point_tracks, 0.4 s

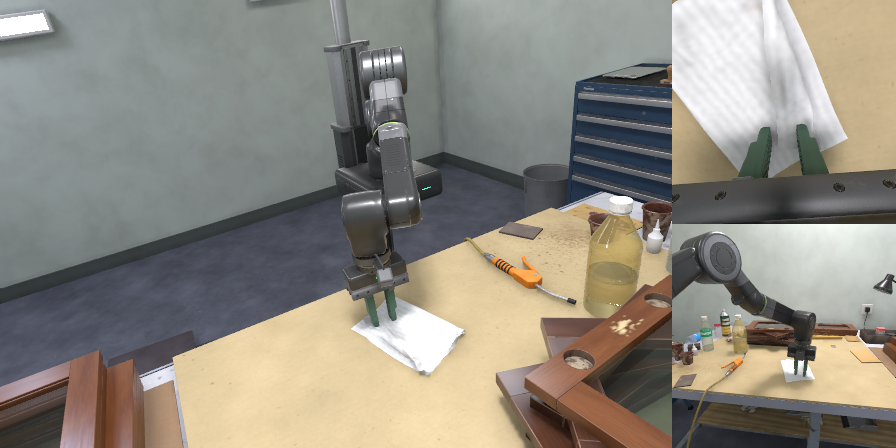R 92 180 864, 20 88 43, -94 30 -17, 26. Camera 1356, -15 -89 -42
0: (372.3, 263.5, 0.812)
1: (393.0, 311.4, 0.868)
2: (371.5, 319.2, 0.860)

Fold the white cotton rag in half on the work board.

0: (371.7, 264.9, 0.813)
1: (386.6, 314.7, 0.867)
2: (377.2, 318.1, 0.864)
